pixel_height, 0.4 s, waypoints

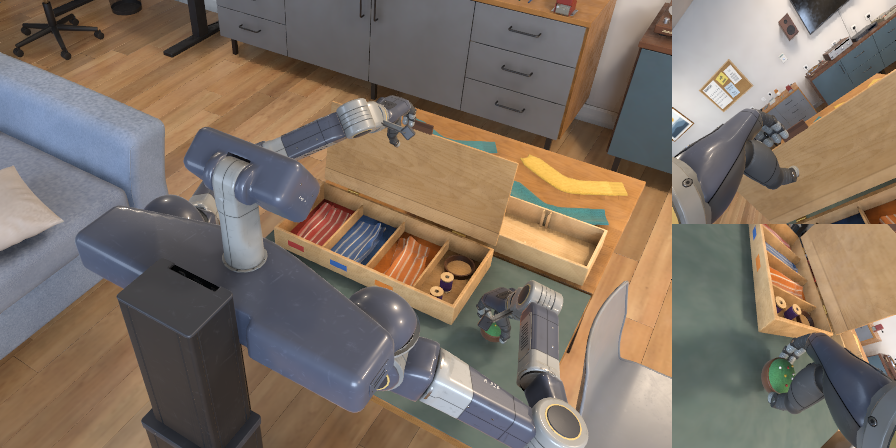R 357 1158 964, 11 99 5, -38 0 93, 52, tips 15 13 124, 23 81 125, 6 81 125, -10 42 56, -22 42 51. L 158 871 1321, 24 90 37, -48 44 -76, 47, tips 14 -16 124, 21 -78 126, 4 -78 125, -13 -78 122, -28 -81 109. Base. Camera 1207, 0 66 75, 100 0 0

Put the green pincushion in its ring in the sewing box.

R494306087500500500486t501514498i499492499m500493499r500499500l501499501 L402131336500500500501t500500500i500500500m500500500r500500500l500500500 B500500500
